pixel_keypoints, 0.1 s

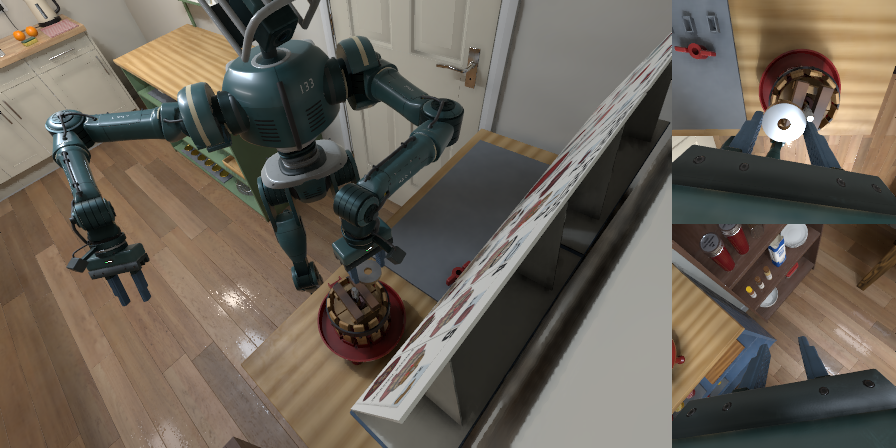R -464 170 800, 21 92 34, -98 21 4, 40. L 68 98 748, 16 62 76, -84 50 -23, 57. Base. Camera 1701, -16 -63 -76

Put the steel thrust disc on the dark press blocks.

R278539500 L515526492509587494535562491 B500500500
